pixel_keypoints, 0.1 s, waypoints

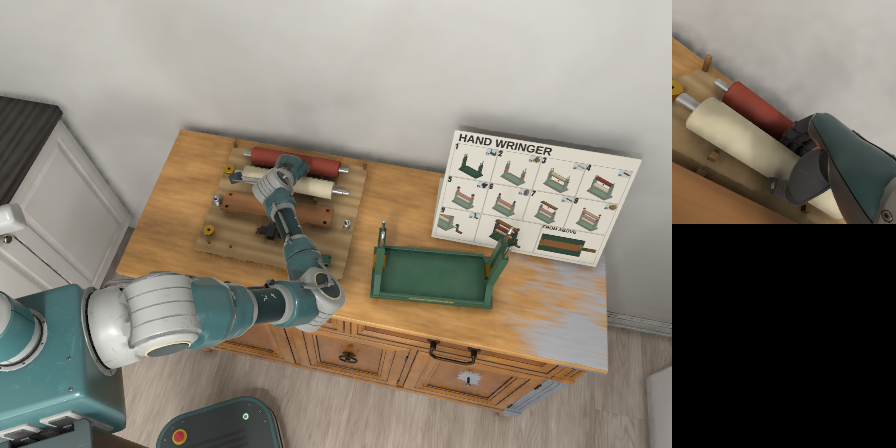R -130 -117 1446, 5 33 94, 21 -93 32, 42, tips 16 18 124, 21 74 125, 4 75 125, -13 74 122, -28 71 109. Base. Camera 1256, -2 -48 -88

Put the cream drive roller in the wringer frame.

R445391468450433472454410469t502538488i499480495m500489497r500495499l500500500 B500500500
